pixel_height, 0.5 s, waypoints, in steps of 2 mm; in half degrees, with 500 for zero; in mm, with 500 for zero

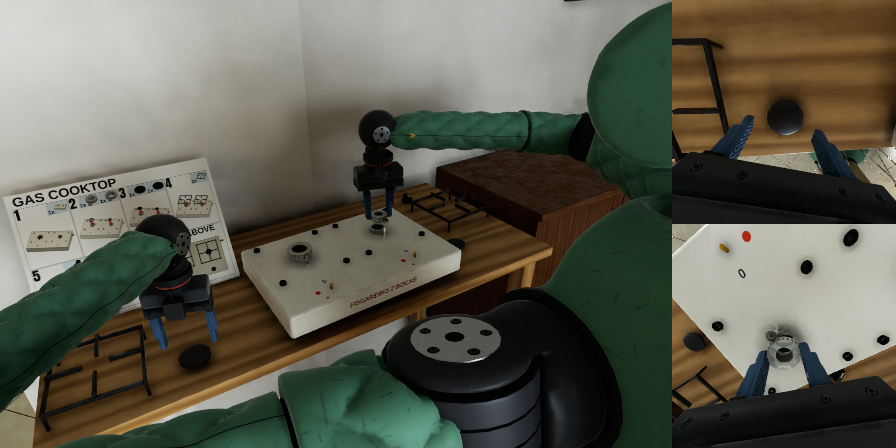R 82 486 958, 1 100 0, -98 1 -21, 42. L -300 552 609, 0 100 0, 98 0 18, 80. Camera 1408, -2 47 88, 100 5 0

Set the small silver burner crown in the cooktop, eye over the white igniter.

R376213459499504500490 L188336428500500500500
